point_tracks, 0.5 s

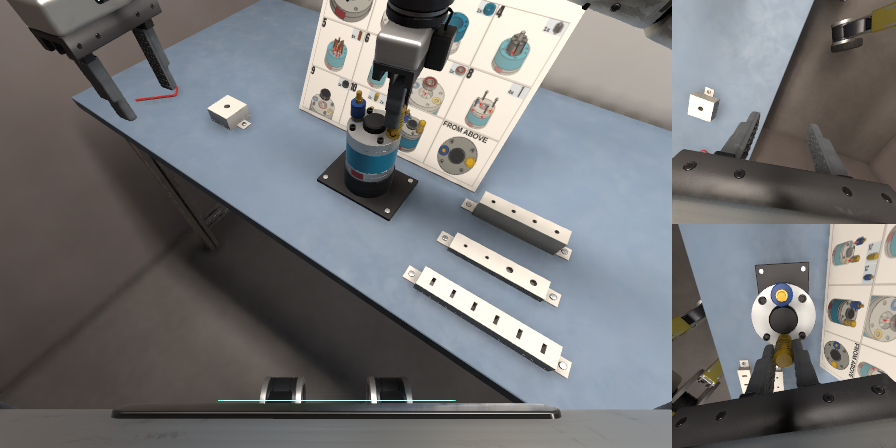R 84 -156 420, 0 54 84, 43 -76 49, 22. L -239 -164 375, 0 54 84, -44 76 -49, 59. Base. Head 0 57. Camera 439, 0 -54 -84
0: (414.6, 15.1, 0.319)
1: (390.2, 120.3, 0.409)
2: (400.1, 103.2, 0.430)
10: (74.2, -26.9, 0.274)
11: (119.3, 110.5, 0.355)
12: (166.8, 75.8, 0.394)
base: (0.000, 0.000, 0.000)
head: (0.000, 1.000)

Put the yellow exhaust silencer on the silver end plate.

0: (413.9, 18.7, 0.322)
1: (390.7, 120.7, 0.414)
2: (398.8, 106.8, 0.431)
head: (0.000, 0.998)
